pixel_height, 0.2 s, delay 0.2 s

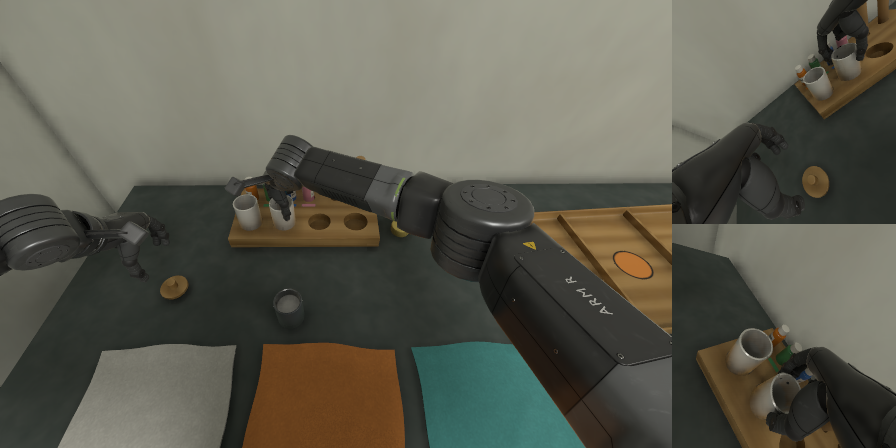R -128 504 511, 2 100 3, -44 -2 90, 48, tips 15 14 124, 24 77 126, 6 77 125, -10 43 56, -22 41 51. L -351 474 342, 0 100 0, 1 0 -100, 68, tips 15 -6 124, 24 -88 125, 6 -88 125, -10 -40 66, -21 -39 59. Base. Head 3 46. Camera 590, 0 74 67, 100 0 0

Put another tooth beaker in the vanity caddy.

R281206084500500500502t500499500i500501500m500501500r500500500l501500501 L151256117500500500499t500500500i500500500m500500500r500500500l500500500 B500500500
